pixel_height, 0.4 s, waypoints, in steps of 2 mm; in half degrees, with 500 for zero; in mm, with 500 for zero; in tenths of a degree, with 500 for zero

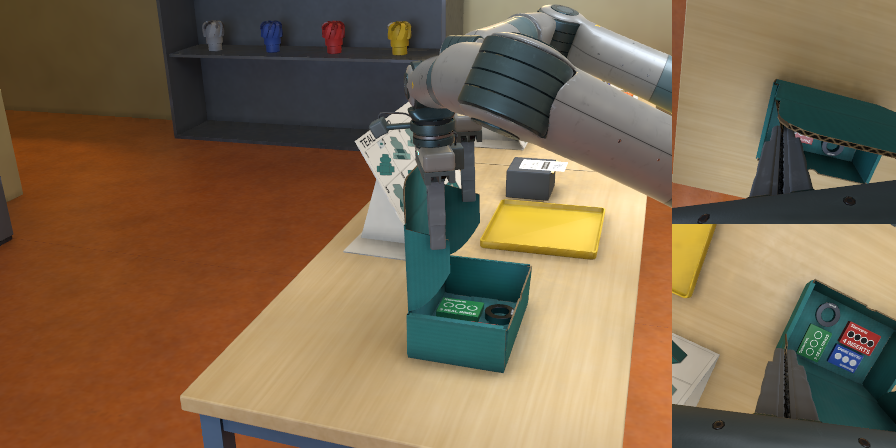R 223 518 1375, 4 100 -1, -9 -1 -100, 2. L 140 518 1167, 3 100 -2, -2 2 100, 2. Base. Camera 1511, -2 38 92, 100 5 0

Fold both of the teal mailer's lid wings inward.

R468195497501526499501 L436244496501537499498 B500500500
